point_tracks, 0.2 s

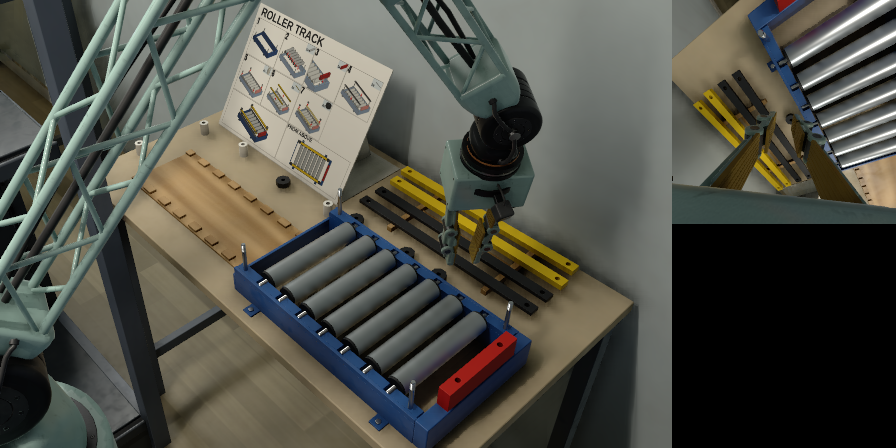R 220 44 1283, -3 59 81, -100 6 -8, 32. Camera 990, 0 -76 -65
0: (474.8, 205.7, 1.186)
1: (477.3, 247.3, 1.285)
2: (447.6, 249.3, 1.281)

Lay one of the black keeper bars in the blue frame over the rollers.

0: (475.7, 193.0, 1.235)
1: (471.0, 227.7, 1.342)
2: (444.8, 233.6, 1.330)
